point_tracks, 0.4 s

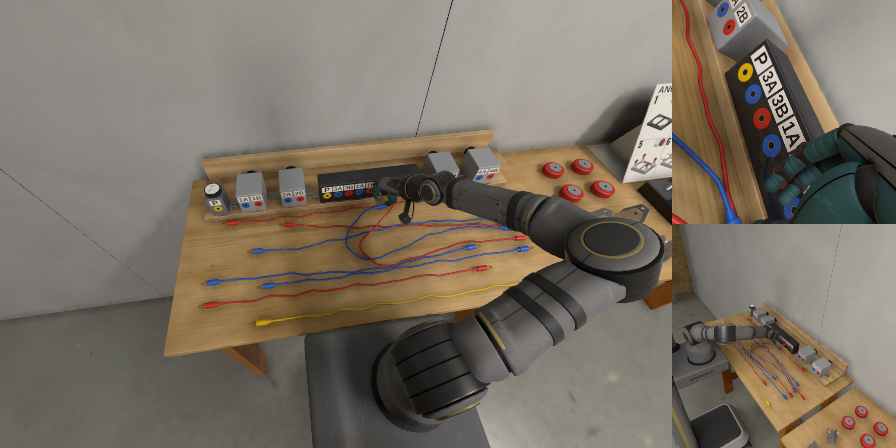R 132 -71 829, -4 38 92, -69 -68 25, 21, tips 13 23 105, 20 56 105, 5 56 105. Base. Head -9 55. Camera 1553, 0 -58 -82
0: (390.7, 175.7, 0.718)
1: (386.8, 202.9, 0.824)
2: (376.3, 193.4, 0.834)
3: (0.013, 0.023, 0.105)
4: (0.020, 0.056, 0.105)
5: (0.005, 0.056, 0.105)
base: (0.000, 0.000, 0.000)
head: (-0.151, 0.958)

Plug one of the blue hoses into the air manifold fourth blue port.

0: (386.9, 180.1, 0.722)
1: (383.1, 205.1, 0.830)
2: (377.2, 192.8, 0.842)
3: (0.012, 0.023, 0.105)
head: (-0.150, 0.958)
